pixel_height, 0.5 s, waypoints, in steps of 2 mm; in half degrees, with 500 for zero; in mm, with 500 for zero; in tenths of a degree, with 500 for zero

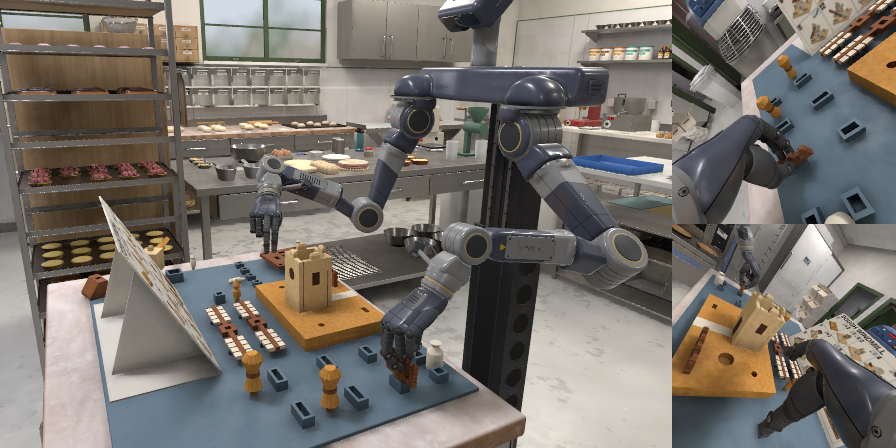R -156 426 1222, 1 95 -31, 5 -31 -95, 96, tips 15 -12 123, 23 106 124, 6 106 125, -10 40 66, -21 39 60. L 121 485 796, 0 100 0, 89 0 46, 5, tips 15 -35 124, 23 -55 125, 6 -55 125, -10 -40 62, -21 -40 56. Base. Camera 1448, 0 28 96, 100 -1 0

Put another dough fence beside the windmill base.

R272246511t500500500i500500500r500500500l500500500 L396328505500500500495t501493498i499504498m500503498r500500496l500500498 B500500500
